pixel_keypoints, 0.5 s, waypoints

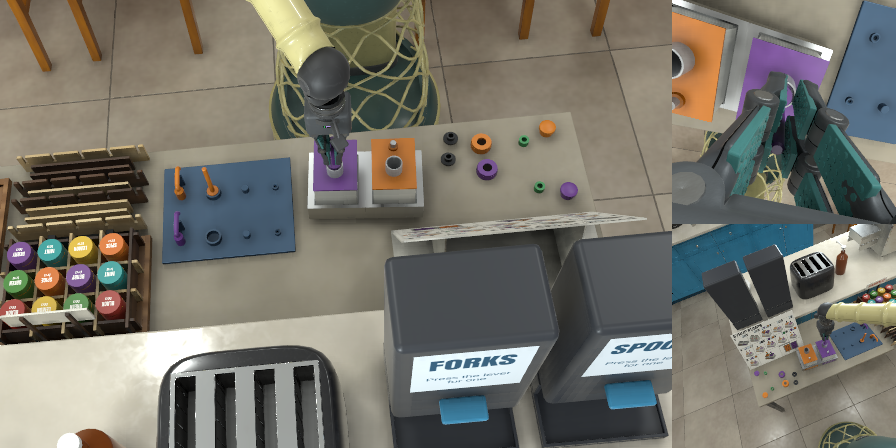R -7 -142 1502, 6 46 89, -100 2 5, 9. Camera 2289, -5 -45 -89

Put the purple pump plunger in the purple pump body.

R492348520502400518491401518
